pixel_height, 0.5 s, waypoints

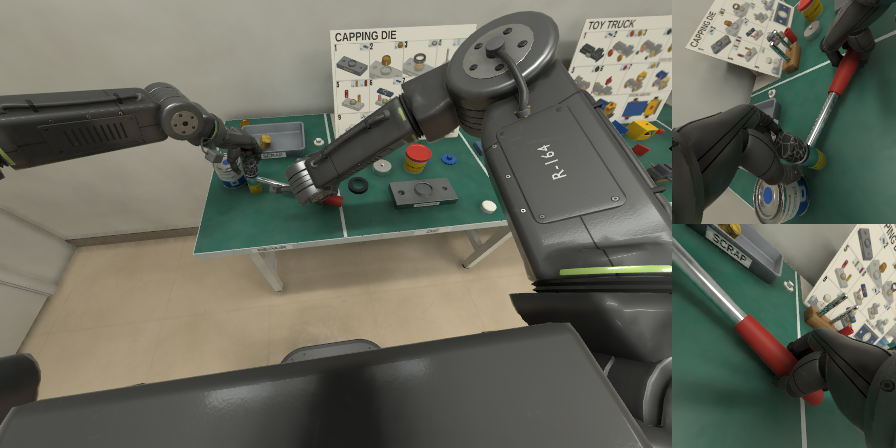R -39 479 388, 0 100 0, 23 0 97, 0, tips 13 32 103, 20 46 104, 5 44 104, -9 36 46, -18 35 42. L -220 395 433, -14 99 5, -66 -6 -75, 27, tips 12 -12 104, 12 -66 105, 6 -37 62, -8 -34 55, -18 -32 49. Base. Camera 493, 0 84 55, 100 0 0

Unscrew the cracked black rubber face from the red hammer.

R320200014500500500501t500510497i498492498m500497498r500500500l500500500 L248163099487613504501t499500500i500499500m500500500r500500500l500499501 B500500500
